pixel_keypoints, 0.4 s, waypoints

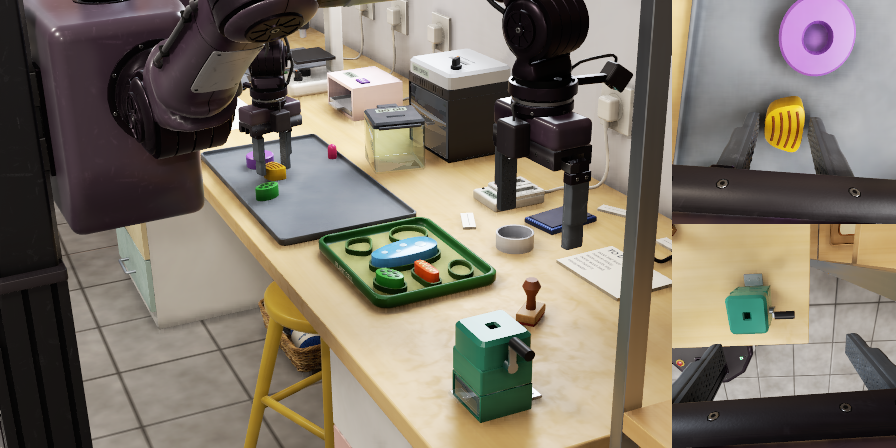R 216 -8 1140, 4 92 39, 42 34 -84, 110. L -118 -111 2014, 4 92 39, 81 -26 53, 44. Base. Camera 713, -4 -92 -39

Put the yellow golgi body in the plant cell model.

R703327500 L433321500446408497428416503 B500500500
